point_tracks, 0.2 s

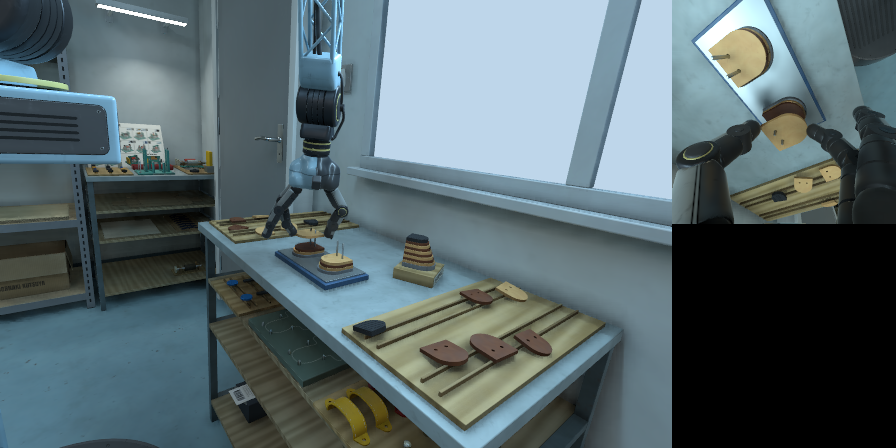R -60 11 829, -9 92 37, -99 -7 -7, 62, tips 0 -44 175, 30 98 175, 0 41 178, -30 95 176. Base. Camera 307, 7 -96 -25
0: (313.3, 178.1, 0.785)
1: (327.1, 228.7, 0.832)
2: (292.1, 226.2, 0.826)
3: (0.000, -0.044, 0.175)
4: (0.030, 0.098, 0.175)
5: (0.000, 0.041, 0.178)
6: (-0.030, 0.095, 0.176)
base: (0.000, 0.000, 0.000)

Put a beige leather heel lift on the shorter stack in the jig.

0: (313.3, 178.2, 0.785)
1: (324.1, 228.6, 0.832)
2: (295.3, 226.6, 0.827)
3: (0.000, -0.039, 0.175)
5: (0.000, 0.033, 0.176)
